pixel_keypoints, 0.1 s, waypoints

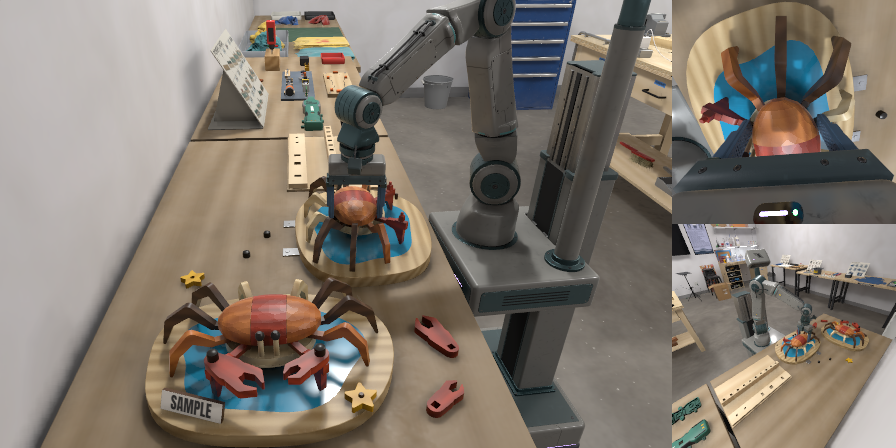R 41 -27 1053, -1 85 53, -100 -1 0, 90. Base. Camera 593, 0 -86 -50

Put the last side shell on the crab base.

R520404500542481502494481501 B501500500
